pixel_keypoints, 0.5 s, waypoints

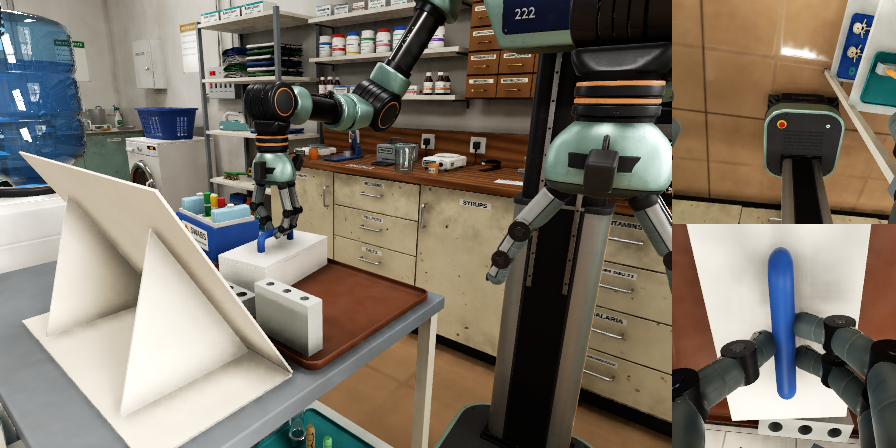R -117 8 828, 0 96 28, 86 14 -48, 8, tips 0 -13 145, 12 13 146, -12 12 146. L 221 58 385, 0 96 28, -80 -17 57, 126, tips 0 75 145, 12 -74 147, -12 -74 147. Base. Camera 1201, 0 -96 -28

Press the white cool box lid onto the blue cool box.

R431327475430425474439426477t500520490i500484493m500483492 L768394501 B500500500
